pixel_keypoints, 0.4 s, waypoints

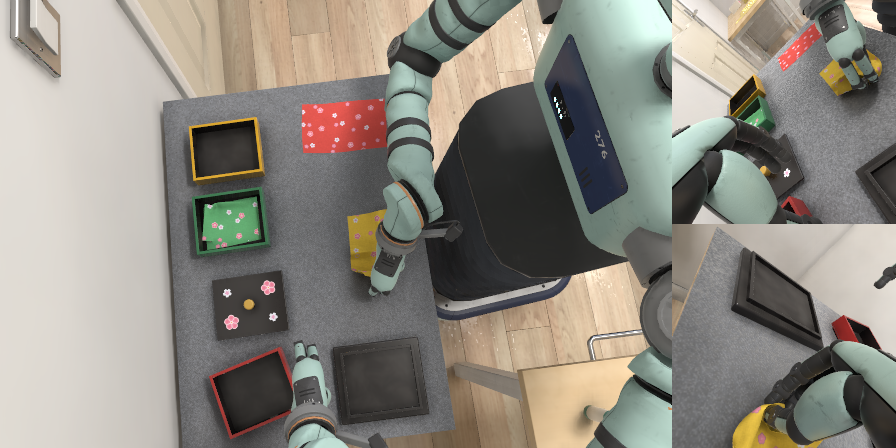R 85 97 896, 2 21 98, -43 88 -18, 0, tips 13 36 103, 18 46 105, 3 44 104. L -31 226 768, 2 21 98, 27 94 -21, 52, tips 12 -7 104, 18 -72 105, 3 -72 105. Base. Camera 918, -2 -21 -98

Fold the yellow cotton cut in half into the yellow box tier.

R554569498550573499546589499t502508497i499493497m500500500 L473734500484762499472686501t500500500i500500500 B500500500
